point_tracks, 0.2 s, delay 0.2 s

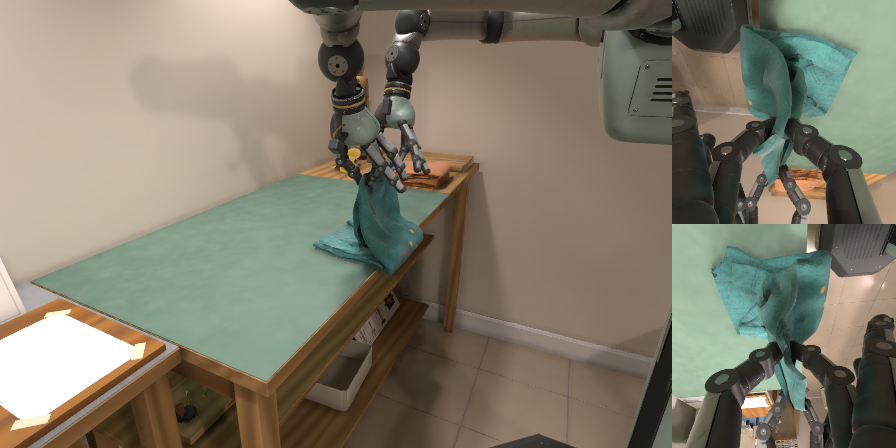R 115 -133 918, -13 99 5, 87 14 -47, 0, tips 0 -9 146, 23 84 143, 0 9 149, -23 78 145. L 54 -94 817, 20 77 61, -87 -15 46, 0, tips 0 8 146, 23 -88 141, 0 -10 149, -23 -77 145. Base. Camera 1207, -1 -93 -36
0: (393.9, 109.7, 0.912)
1: (382.1, 163.1, 0.923)
2: (390.5, 163.8, 0.913)
3: (0.000, -0.009, 0.146)
4: (0.023, 0.084, 0.143)
5: (0.000, 0.009, 0.149)
6: (-0.023, 0.078, 0.145)
10: (351.7, 120.6, 0.744)
11: (357.4, 175.6, 0.822)
12: (366.5, 176.5, 0.812)
13: (0.000, 0.008, 0.146)
14: (0.023, -0.088, 0.141)
15: (0.000, -0.010, 0.149)
16: (-0.023, -0.077, 0.145)
base: (0.000, 0.000, 0.000)

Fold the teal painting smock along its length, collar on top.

0: (379.9, 118.1, 0.934)
1: (372.4, 170.7, 0.941)
2: (380.5, 170.7, 0.931)
3: (0.000, 0.009, 0.137)
4: (0.023, 0.089, 0.140)
5: (0.000, -0.019, 0.134)
6: (-0.023, 0.077, 0.145)
10: (336.3, 131.1, 0.766)
11: (347.7, 184.4, 0.839)
12: (356.4, 184.5, 0.829)
13: (0.000, -0.009, 0.137)
14: (0.023, -0.088, 0.140)
15: (0.000, 0.019, 0.134)
16: (-0.023, -0.076, 0.146)
